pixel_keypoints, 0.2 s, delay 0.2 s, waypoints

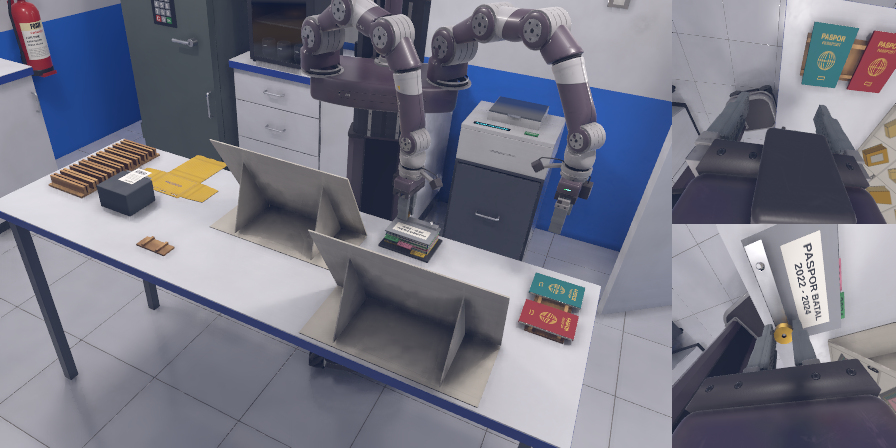R 200 -33 1560, -3 83 56, -59 43 -68, 25. L 570 -14 1385, -3 83 56, -53 46 -71, 94. Base. Camera 915, 3 -83 -56

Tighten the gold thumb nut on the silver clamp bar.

R573426499570479494566483505 L735429501716506500727477501 B500500500
